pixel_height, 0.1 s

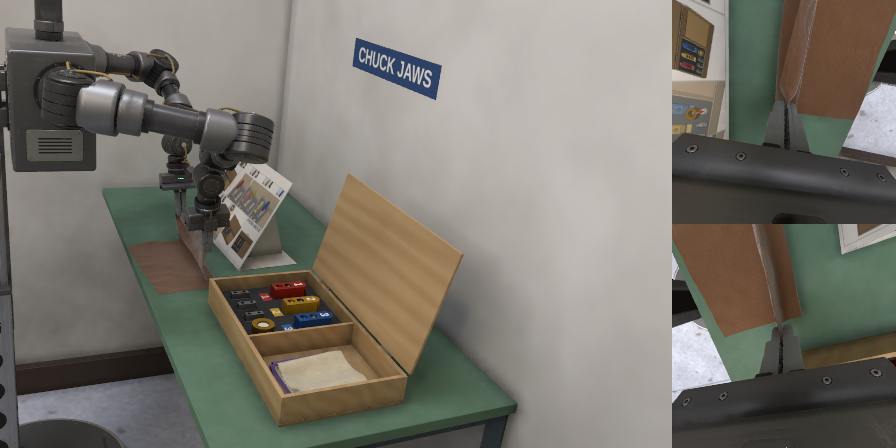R -264 758 1716, -1 98 19, 90 -7 42, 2. L -387 765 1981, 13 98 -14, -91 6 -42, 3. Base. Camera 880, 4 35 93, 99 -12 0

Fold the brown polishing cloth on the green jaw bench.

R198249115502500496498 L174213108502500496503 B500500500
